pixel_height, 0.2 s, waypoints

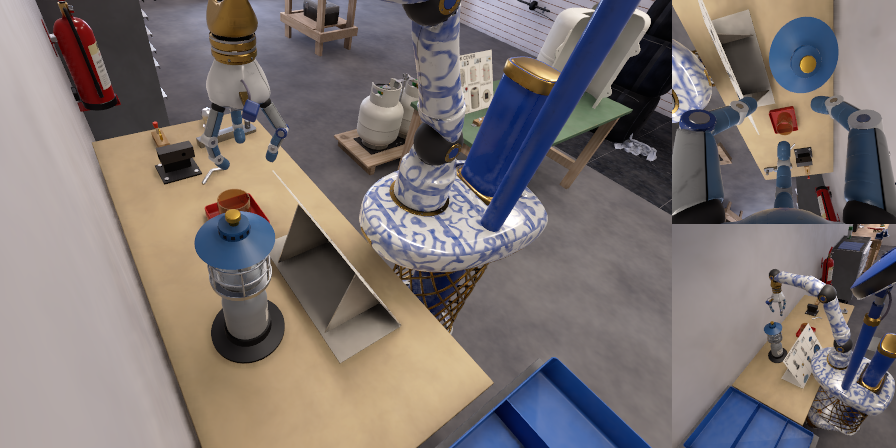R -114 356 506, 2 100 -1, -99 2 15, 70, tips 0 -43 146, 37 21 147, -37 21 147. Base. Camera 839, 7 71 70, 99 -10 0

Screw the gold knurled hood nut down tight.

R253136486501500500501t500500500i500500500m500500500 B500500500
